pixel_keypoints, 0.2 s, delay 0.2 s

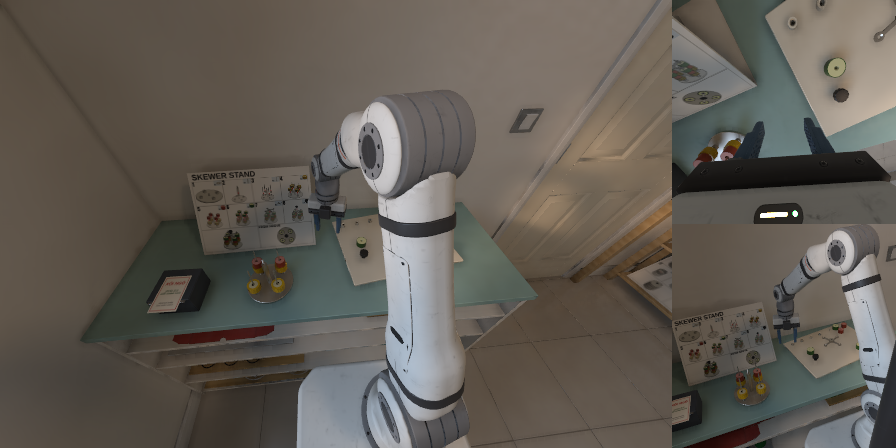R -26 12 745, -1 73 69, 98 13 -12, 56. Base. Camera 671, 0 -73 -69

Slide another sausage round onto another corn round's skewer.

R521452557508490555529496549 B500500500
